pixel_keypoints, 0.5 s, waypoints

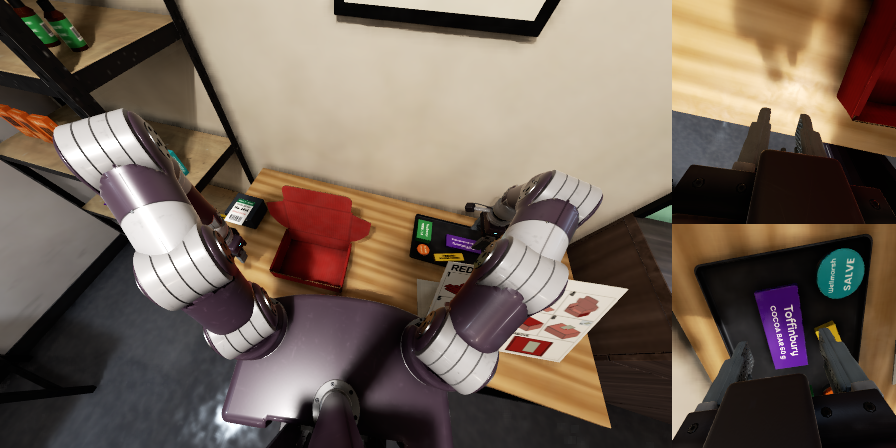R 516 47 822, 0 53 85, -27 82 -51, 74. L -321 107 732, -1 53 85, 97 21 -12, 30. Base. Camera 806, 0 -53 -85

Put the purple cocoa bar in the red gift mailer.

R653499535634507533635542529 L386522500409550500395545500 B500500500
